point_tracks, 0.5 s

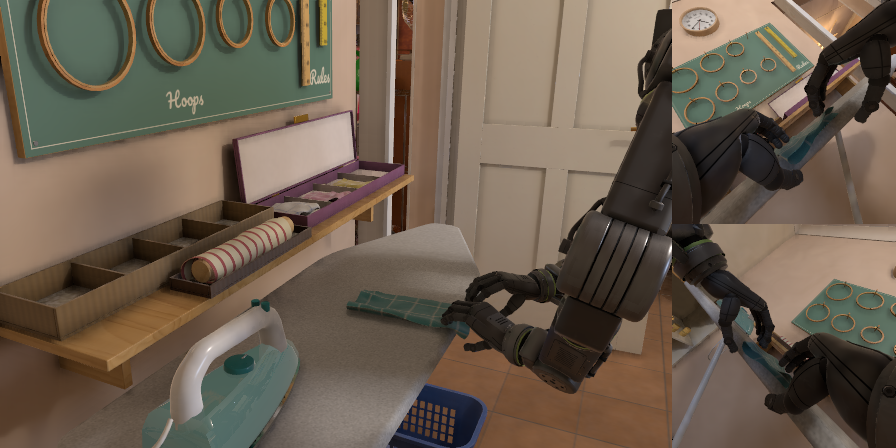R 272 165 1083, -75 66 6, -62 -66 -43, 40, tips 12 13 104, 17 66 105, 4 65 105, -10 66 102, -23 68 92. L 220 188 1012, -47 43 77, 40 88 -25, 40, tips 12 -13 104, 18 -65 105, 3 -66 105, -11 -66 102, -23 -68 92. Base. Camera 1366, 0 -95 -30
0: (530.6, 269.5, 1.076)
1: (489.2, 321.2, 1.095)
2: (472.9, 302.1, 1.070)
3: (0.012, 0.013, 0.104)
4: (0.017, 0.066, 0.105)
5: (0.004, 0.065, 0.105)
6: (-0.010, 0.066, 0.102)
7: (-0.023, 0.068, 0.092)
10: (509.8, 309.2, 0.919)
11: (469.1, 346.9, 1.004)
12: (453.6, 315.0, 1.019)
13: (0.012, -0.013, 0.104)
14: (0.018, -0.065, 0.105)
15: (0.003, -0.066, 0.105)
16: (-0.011, -0.066, 0.102)
17: (-0.023, -0.068, 0.092)
base: (0.000, 0.000, 0.000)

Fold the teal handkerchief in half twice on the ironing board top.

0: (530.6, 269.5, 1.076)
1: (489.3, 321.3, 1.095)
2: (472.9, 302.1, 1.070)
3: (0.013, 0.013, 0.104)
6: (-0.010, 0.067, 0.102)
10: (503.2, 304.5, 0.931)
11: (463.7, 342.3, 1.016)
12: (448.3, 310.7, 1.031)
17: (-0.023, -0.067, 0.092)
